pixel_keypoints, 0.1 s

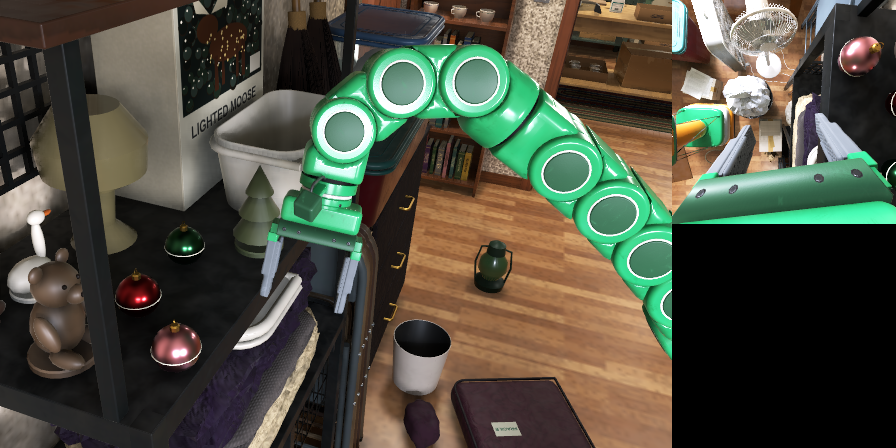R -41 87 778, -22 94 25, -97 -22 -2, 84. Camera 1734, 7 -86 -50

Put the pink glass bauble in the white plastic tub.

R469466475478626455403579485
